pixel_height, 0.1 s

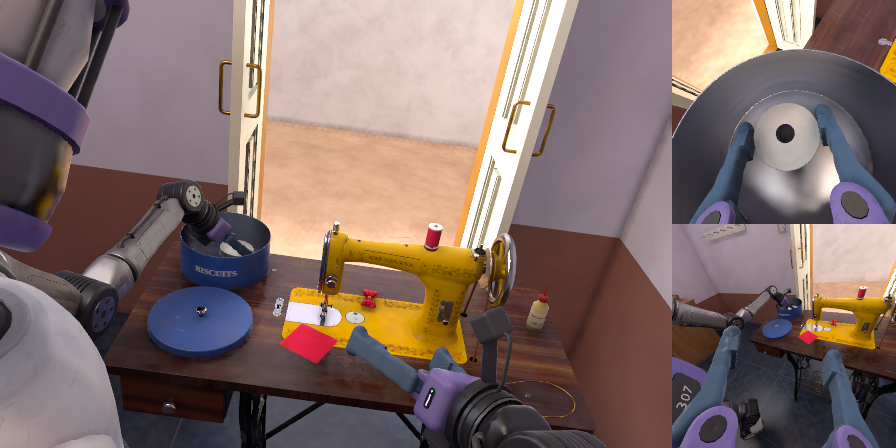R 118 406 465, -42 25 87, 86 40 30, 100. L -139 710 1124, 52 74 42, 63 0 -77, 73. Camera 753, 6 49 87, 99 -12 0

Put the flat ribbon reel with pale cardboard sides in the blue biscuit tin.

R401352347 L238249032500500500491
